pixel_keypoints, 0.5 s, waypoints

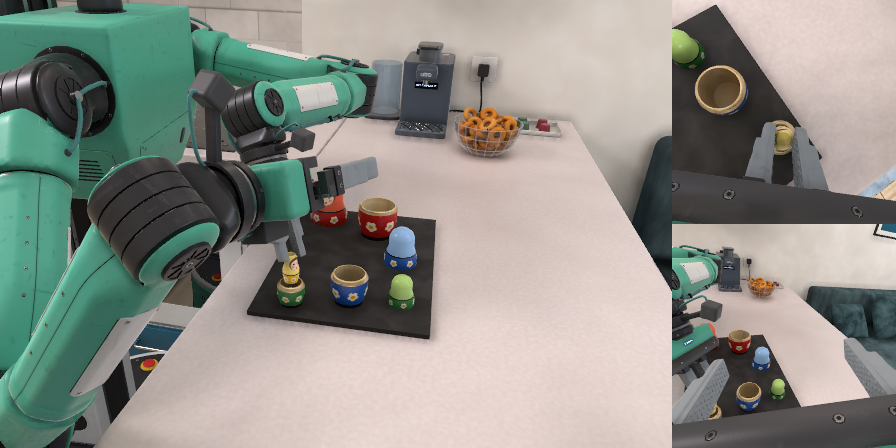R -19 -51 563, 54 -23 81, 83 -4 -56, 110. L -66 39 785, 26 97 4, -81 24 -53, 17. Camera 1336, 2 -89 -45

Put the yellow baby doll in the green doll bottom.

R402457501433433501534415501 L433451519438576513469560524
